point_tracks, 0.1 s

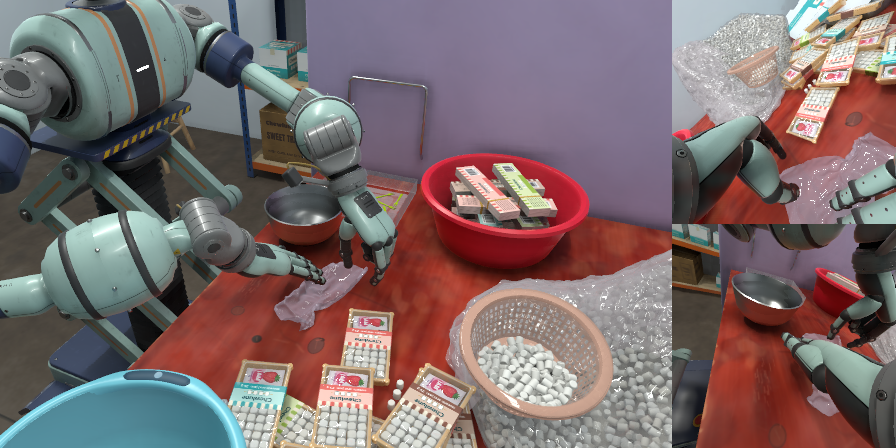R -126 117 855, -17 75 64, 83 -24 51, 30, tips 56 104 75, 27 143 97, 5 153 102, -17 145 97. L 42 76 843, -8 79 61, -74 -45 50, 25, tips 15 -19 125, 15 -74 125, 7 -43 75, -10 -40 66. Camera 575, 0 -83 -55
0: (265.7, 240.6, 0.779)
1: (245.7, 297.6, 0.843)
2: (272.6, 288.4, 0.868)
3: (0.056, 0.104, 0.075)
4: (0.027, 0.143, 0.097)
5: (0.005, 0.153, 0.102)
6: (-0.017, 0.145, 0.097)
10: (369.2, 210.2, 0.770)
11: (350.5, 262.4, 0.854)
12: (371.3, 276.0, 0.832)
13: (0.015, -0.019, 0.125)
14: (0.015, -0.074, 0.125)
15: (0.007, -0.043, 0.075)
16: (-0.010, -0.040, 0.066)

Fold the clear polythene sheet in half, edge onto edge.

0: (265.9, 240.9, 0.780)
1: (245.8, 297.8, 0.844)
2: (272.9, 288.6, 0.869)
4: (0.027, 0.144, 0.097)
6: (-0.017, 0.144, 0.097)
10: (369.2, 215.3, 0.775)
11: (352.2, 267.8, 0.857)
12: (369.5, 279.2, 0.839)
13: (0.016, -0.025, 0.123)
14: (0.016, -0.066, 0.124)
15: (0.007, -0.043, 0.073)
16: (-0.010, -0.040, 0.065)
